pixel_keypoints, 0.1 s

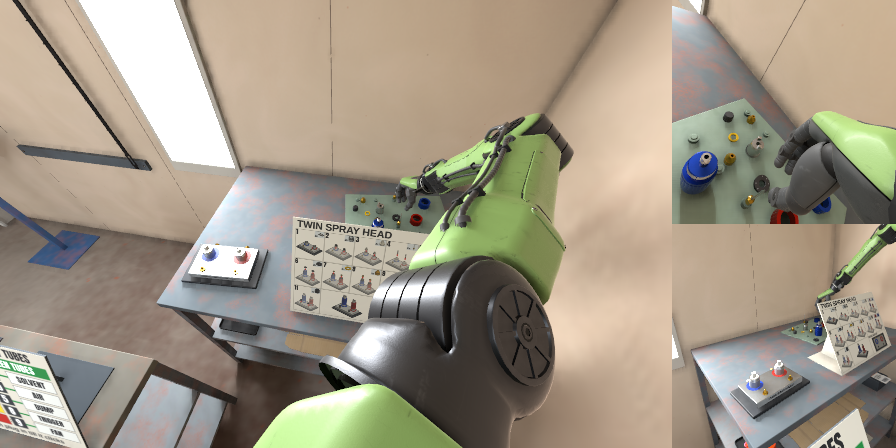R 235 -71 898, 0 64 77, -28 -74 62, 24, tips 15 27 124, 24 66 125, 6 67 125, -10 40 66. Base. Head -52 50. Camera 1619, 0 -64 -77

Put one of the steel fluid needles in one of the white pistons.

R574432510570480505563464512t500500500i500500500m500501500r500500499 B500500500
